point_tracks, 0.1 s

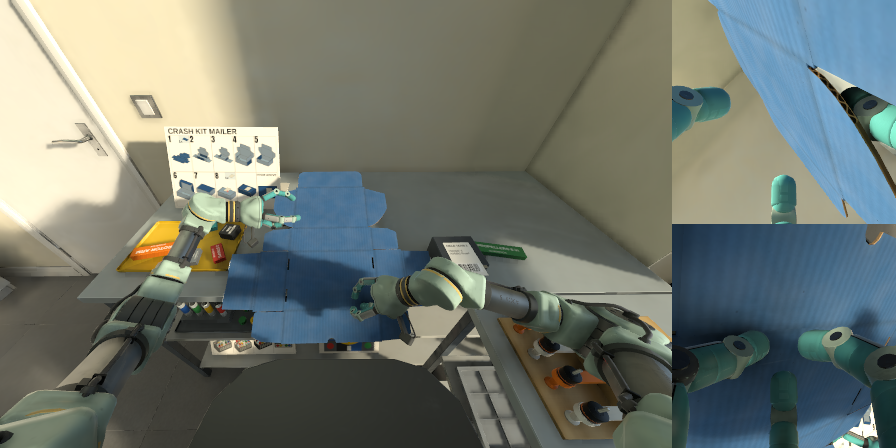R 59 205 580, -58 41 71, -80 -46 -39, 22, tips 0 -19 147, 17 9 147, -16 9 147. L -137 -35 699, 89 0 45, -35 64 69, 74, tips 0 45 147, 39 -22 146, -39 -23 146. Base. Head 0 42. Camera 1408, 0 -74 -67
0: (393.2, 294.0, 0.495)
1: (363.9, 305.3, 0.588)
2: (351.5, 300.1, 0.572)
3: (0.000, -0.019, 0.147)
4: (0.017, 0.009, 0.147)
5: (-0.016, 0.009, 0.147)
10: (249.5, 210.8, 0.645)
11: (287.6, 221.5, 0.732)
12: (294.0, 201.2, 0.667)
13: (0.000, 0.045, 0.147)
14: (0.039, -0.022, 0.146)
15: (-0.039, -0.023, 0.146)
base: (0.000, 0.000, 0.000)
head: (-0.001, 0.733)

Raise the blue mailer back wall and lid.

0: (393.7, 291.6, 0.491)
1: (364.7, 303.7, 0.585)
2: (351.1, 297.9, 0.567)
3: (0.000, -0.024, 0.148)
5: (-0.017, 0.010, 0.147)
10: (250.0, 210.7, 0.646)
11: (287.9, 221.5, 0.733)
12: (294.5, 200.9, 0.669)
13: (0.000, 0.044, 0.147)
15: (-0.038, -0.022, 0.146)
